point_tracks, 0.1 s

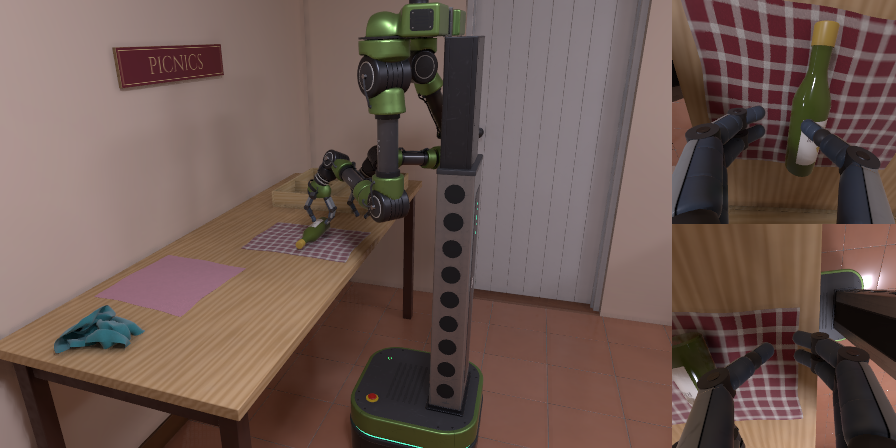R 102 -41 1972, 3 94 34, 93 9 -35, 21, tips 0 -20 145, 12 18 146, -12 18 147. L -58 -20 1899, 3 94 35, -93 -10 35, 39, tips 0 27 145, 12 -29 147, -12 -28 147. Base. Camera 726, -3 -94 -34
0: (360.5, 182.7, 1.931)
1: (356.1, 212.0, 1.979)
2: (366.0, 212.9, 1.965)
3: (0.000, -0.020, 0.145)
4: (0.012, 0.018, 0.146)
5: (-0.012, 0.018, 0.147)
10: (318.2, 187.2, 1.857)
11: (312.4, 217.1, 1.909)
12: (326.8, 218.5, 1.889)
13: (0.000, 0.027, 0.145)
14: (0.012, -0.029, 0.147)
15: (-0.012, -0.028, 0.147)
base: (0.000, 0.000, 0.000)

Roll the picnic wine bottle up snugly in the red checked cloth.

0: (360.1, 185.5, 1.928)
1: (355.7, 214.8, 1.976)
2: (365.6, 215.7, 1.962)
10: (323.2, 189.0, 1.828)
11: (319.2, 219.6, 1.876)
12: (329.9, 220.7, 1.861)
13: (0.000, 0.021, 0.145)
14: (0.012, -0.020, 0.147)
15: (-0.012, -0.020, 0.147)
